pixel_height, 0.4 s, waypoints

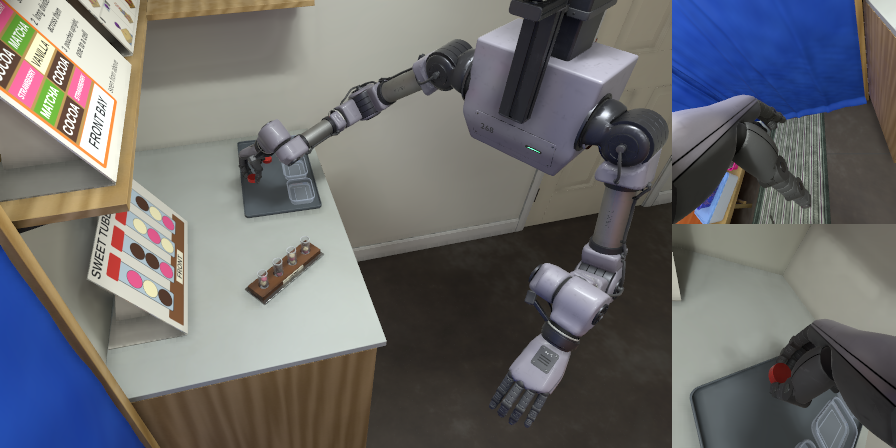R -269 953 1204, -2 100 -2, -75 0 67, 26, tips 15 26 124, 22 67 126, 5 67 125, -12 43 56, -28 40 51. L 354 886 449, 0 100 0, 72 0 69, 96, tips 15 12 123, 26 -105 124, 5 -106 125, -16 -106 122, -40 -102 103. Base. Camera 1040, 0 70 72, 100 0 0

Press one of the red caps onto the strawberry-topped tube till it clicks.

R256203101488492510486t503525492i499486496m500488496r500500500l500500500 L514387154500500500500 B500500500
